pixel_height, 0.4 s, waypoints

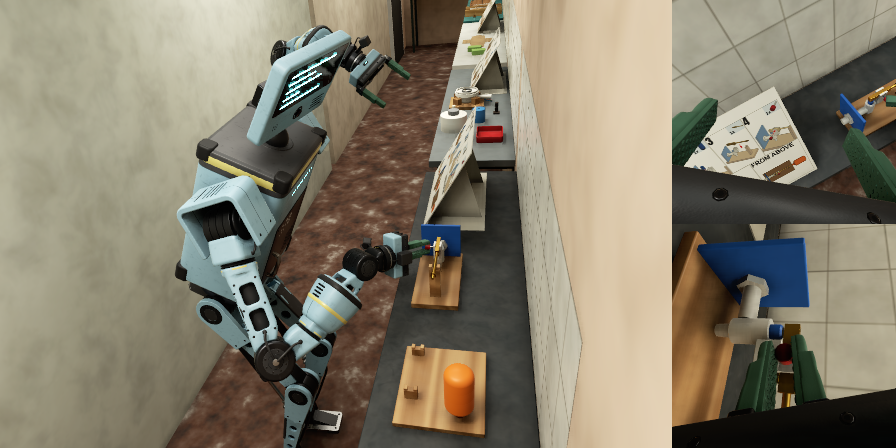R 141 779 1176, 84 19 51, 7 -97 25, 14. L 113 428 1474, 72 56 -41, -67 43 -60, 110. Base. Camera 887, -6 50 86, 99 13 0

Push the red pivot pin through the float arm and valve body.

R427246108500500500493 L393088459 B500500500
